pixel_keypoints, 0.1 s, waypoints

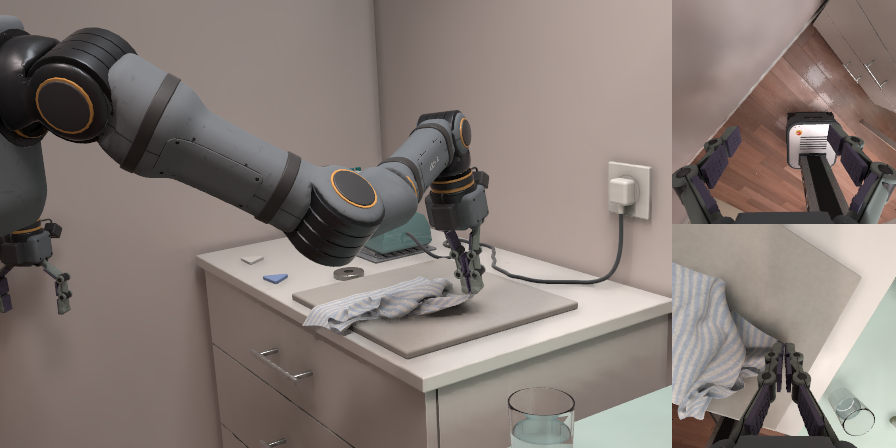R 203 85 1314, 23 92 32, 81 0 -59, 1. L -536 157 1563, 6 97 23, 97 0 -26, 106. Camera 1312, -7 -97 -23

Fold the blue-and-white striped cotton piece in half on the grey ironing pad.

R646473498663577502674575506 L191532500232630500170627500
